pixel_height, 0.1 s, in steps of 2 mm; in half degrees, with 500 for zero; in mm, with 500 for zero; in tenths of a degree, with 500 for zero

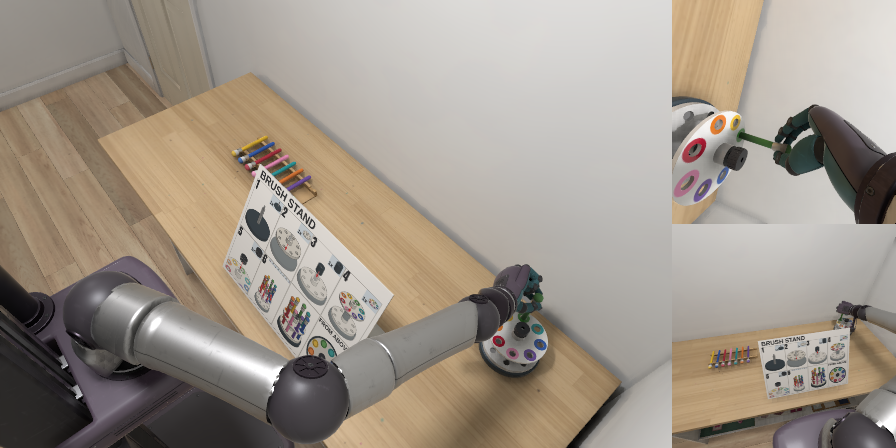R 402 847 472, 83 56 -3, 4 0 100, 11, tips 15 33 124, 23 58 125, 5 59 125, -10 43 56, -22 42 51. Base. Camera 1836, 0 79 62, 100 0 0

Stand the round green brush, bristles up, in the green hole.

R532300491500500500489t501516495i499493498m500492496r500500500l500500500 B500500500
